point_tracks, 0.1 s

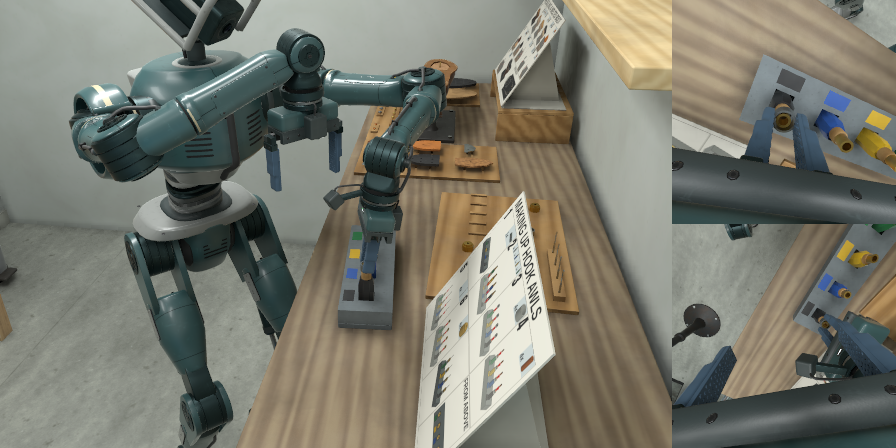R -51 -86 1088, 2 87 49, 81 -30 51, 110. L 58 70 1167, -12 87 47, -9 -49 87, 21. Base. Camera 1565, -2 -87 -48
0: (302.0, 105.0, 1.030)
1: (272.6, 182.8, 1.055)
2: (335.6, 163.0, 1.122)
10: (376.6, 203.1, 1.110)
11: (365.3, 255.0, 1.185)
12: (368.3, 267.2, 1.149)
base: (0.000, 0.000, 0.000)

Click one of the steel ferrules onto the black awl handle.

10: (376.3, 209.7, 1.116)
11: (365.4, 262.3, 1.187)
12: (367.7, 271.8, 1.159)
